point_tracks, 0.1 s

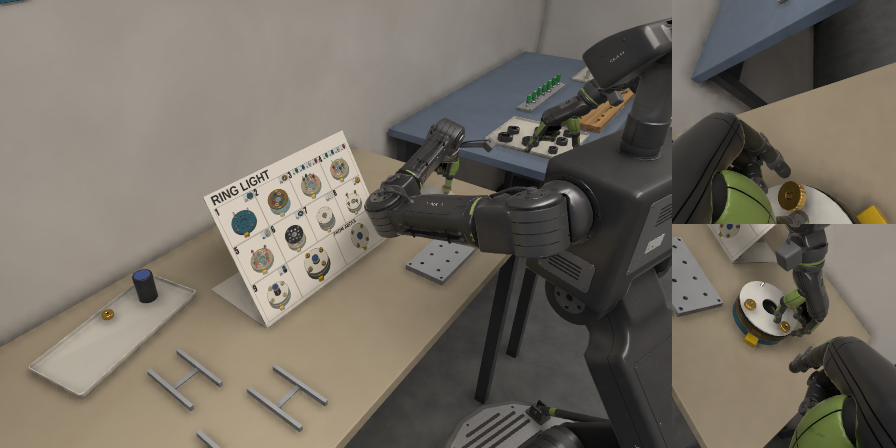R 547 -187 1297, 1 84 54, -98 -10 18, 72, tips 15 -12 123, 15 105 124, 7 44 75, -10 40 67, -21 39 59. L 310 -109 1424, 1 83 56, -22 54 -81, 18, tips 15 -23 124, 15 -70 126, 7 -42 69, -10 -39 62, -22 -40 56. Base. Camera 1614, -2 -83 -55
0: (562.0, 103.5, 1.232)
1: (570.2, 150.7, 1.289)
2: (532.1, 147.9, 1.305)
3: (0.015, -0.012, 0.123)
4: (0.015, 0.105, 0.124)
5: (0.007, 0.044, 0.075)
6: (-0.010, 0.040, 0.067)
7: (-0.021, 0.039, 0.059)
10: (451.7, 144.4, 1.358)
11: (446.3, 187.3, 1.409)
12: (446.9, 180.7, 1.440)
13: (0.015, -0.023, 0.124)
14: (0.015, -0.070, 0.126)
15: (0.007, -0.042, 0.069)
16: (-0.010, -0.039, 0.062)
17: (-0.022, -0.040, 0.056)
base: (0.000, 0.000, 0.000)

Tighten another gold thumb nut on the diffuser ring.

0: (561.9, 103.5, 1.232)
1: (570.2, 150.6, 1.289)
2: (532.1, 147.9, 1.305)
3: (0.016, -0.012, 0.123)
4: (0.015, 0.106, 0.124)
10: (451.7, 144.5, 1.358)
11: (446.3, 187.2, 1.410)
12: (447.0, 180.9, 1.439)
13: (0.015, -0.024, 0.125)
14: (0.015, -0.070, 0.125)
15: (0.007, -0.042, 0.072)
16: (-0.010, -0.039, 0.063)
17: (-0.021, -0.040, 0.057)
